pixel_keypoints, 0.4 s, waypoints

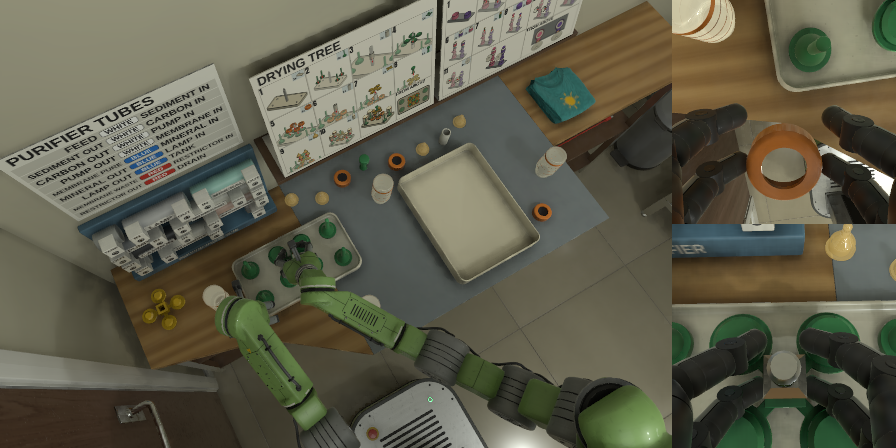R -118 83 1349, -31 -28 91, 87 -46 15, 20, tips 18 -18 147, 18 18 146, -18 19 147, -18 -19 147. L -205 238 1231, -4 20 98, 95 -30 11, 48, tips 18 32 147, 18 -32 146, -18 -32 146, -18 33 147. Base. Camera 1397, -1 -33 -95

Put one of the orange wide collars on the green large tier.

R467566501446550500466535502t500490500i500510500m500489493r500509493 L411639500432633501402647500t500500500i500500500m500505500r500494499 B500500500
